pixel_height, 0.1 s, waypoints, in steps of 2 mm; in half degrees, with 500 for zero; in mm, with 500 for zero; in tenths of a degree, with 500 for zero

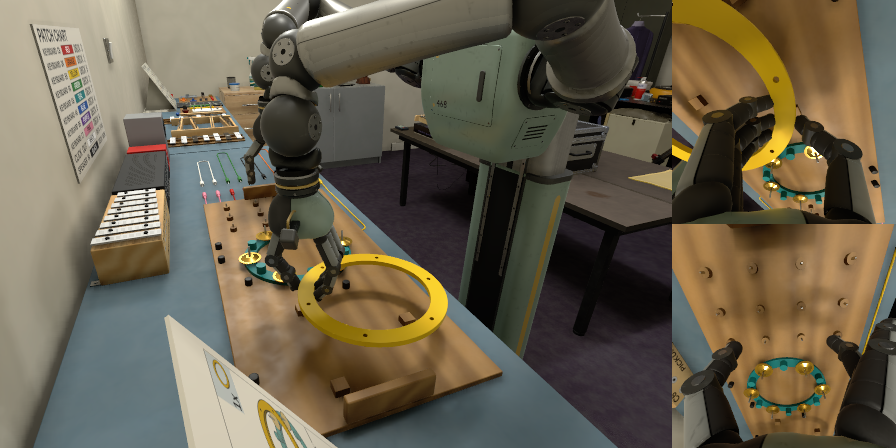R -145 301 904, 0 100 0, 93 0 35, 100, tips 0 -60 145, 23 100 131, 0 58 147, -23 103 129. L -43 334 497, 6 100 0, -99 6 15, 18, tips 0 20 144, 23 -20 146, 0 -16 146, -23 -20 147. Base. Camera 1239, 0 43 90, 100 0 0

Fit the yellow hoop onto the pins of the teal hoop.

R275174469500501500501t500500500i500503497m500500500r500500500 L304275455500500501486t500481492i500513495m500511495r500513496
